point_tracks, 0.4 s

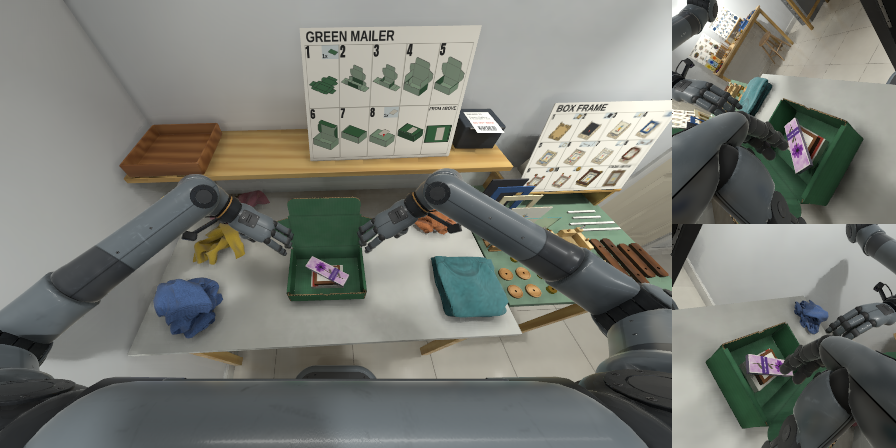R 130 47 632, -8 44 90, -93 30 -23, 84, tips 16 -3 123, 28 97 125, 6 97 125, -17 97 121. L -188 55 625, 6 43 90, -95 -25 19, 84, tips 16 4 123, 28 -97 125, 6 -97 125, -17 -97 121. Base. Head 0 53. Camera 714, 0 -60 -80
0: (394.6, 220.6, 0.525)
1: (397.0, 233.8, 0.644)
2: (364.7, 245.4, 0.621)
3: (0.016, -0.003, 0.123)
4: (0.028, 0.097, 0.125)
5: (0.006, 0.097, 0.125)
6: (-0.017, 0.097, 0.121)
10: (250.3, 224.6, 0.517)
11: (251.3, 237.9, 0.635)
12: (284.6, 247.9, 0.616)
13: (0.016, 0.004, 0.123)
14: (0.028, -0.097, 0.125)
15: (0.006, -0.097, 0.125)
16: (-0.017, -0.097, 0.121)
base: (0.000, 0.000, 0.000)
head: (0.000, 0.926)

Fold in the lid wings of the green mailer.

0: (394.1, 213.8, 0.543)
1: (394.2, 226.5, 0.665)
2: (365.4, 241.3, 0.634)
10: (250.5, 219.3, 0.530)
11: (253.1, 232.3, 0.650)
12: (284.0, 244.7, 0.625)
13: (0.017, 0.004, 0.123)
